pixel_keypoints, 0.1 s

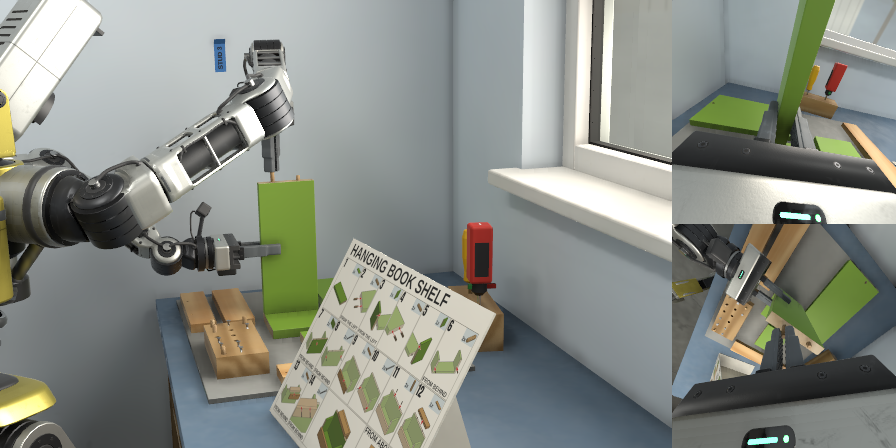R -125 -113 1842, 3 98 22, 44 -21 87, 6. L -123 47 1876, 97 -7 21, 23 20 -95, 18. Base. Camera 613, -3 -98 -22

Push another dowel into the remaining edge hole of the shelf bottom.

R434325501433418502438416500 L377542500438537505437534496 B500500500
